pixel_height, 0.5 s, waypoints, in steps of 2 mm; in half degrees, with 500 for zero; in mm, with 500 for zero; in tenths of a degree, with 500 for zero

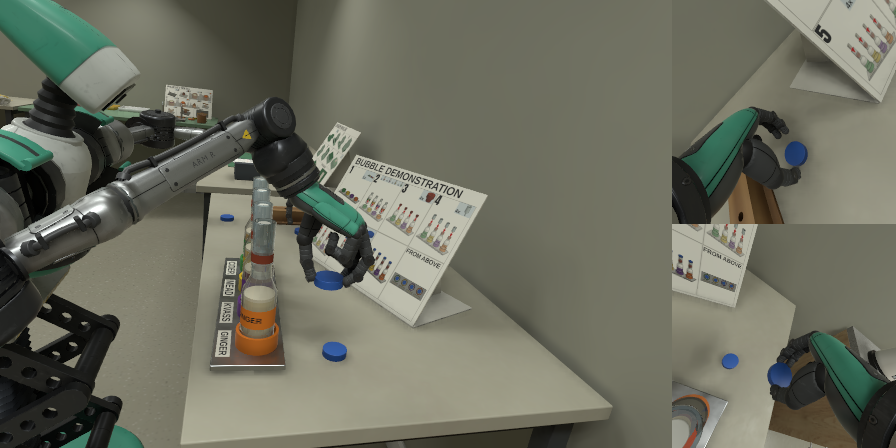R 21 248 557, 0 100 0, 99 0 12, 34, tips 15 22 124, 24 70 126, 5 71 125, -10 43 56, -22 42 51. L -53 393 1240, 0 100 0, -100 0 -6, 56, tips 15 -11 124, 24 -82 125, 6 -82 125, -10 -40 66, -21 -39 60. Base. Camera 1231, 4 30 95, 99 -12 0

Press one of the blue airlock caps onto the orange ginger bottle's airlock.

R282205529500490501485t503525493i498487497m500489496r500500500l501500500 L302220419t500500500i500500500r500500500l500500500
